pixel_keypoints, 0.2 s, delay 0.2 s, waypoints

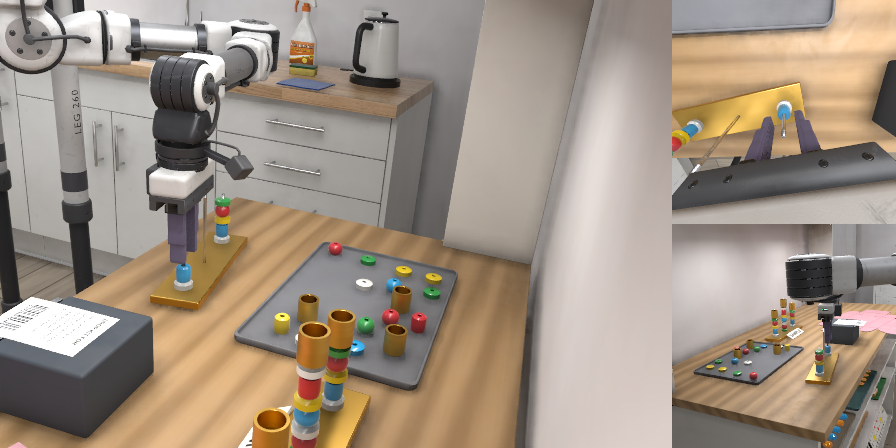R -210 33 832, -9 92 38, -14 36 -92, 30. Base. Camera 436, 9 -92 -37

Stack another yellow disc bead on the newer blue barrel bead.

R370351487376470491362491485 B500500500
